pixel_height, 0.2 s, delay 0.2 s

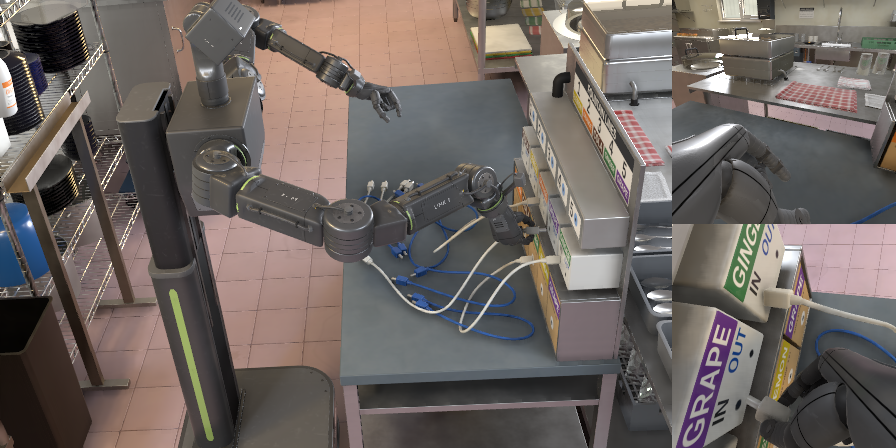R 331 982 1401, 66 48 58, 0 77 -64, 5, tips 16 28 104, 13 52 105, 6 38 52, -8 36 47, -18 36 42. L 69 950 1939, 41 76 -50, -78 0 -63, 17, tips 13 -19 104, 13 -60 105, 5 -37 62, -8 -34 56, -18 -33 50. Base. Camera 1178, -5 55 83, 100 9 0

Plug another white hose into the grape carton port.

R530229195500479502495t499509497i501490497m500500500r500500500l500500500 L392115228500500500500t500500500i500501500m500500500r500500500l500500501 B500500500
